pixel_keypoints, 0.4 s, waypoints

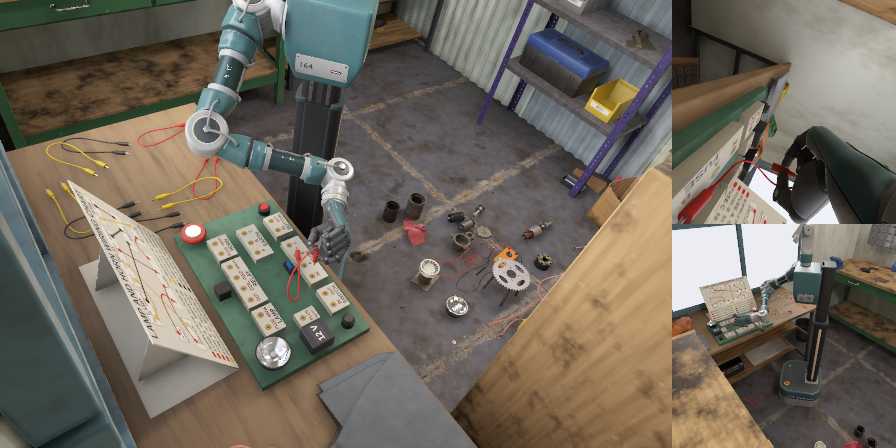R -49 78 1127, -67 67 -32, 74 54 -40, 0, tips 18 35 106, 19 56 108, 6 46 62, -10 43 56, -22 42 50. Base. Camera 1791, 14 -66 -74

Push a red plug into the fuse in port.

R510510522474559520478563522t500507497i501493496m500500500r500500500l501500500
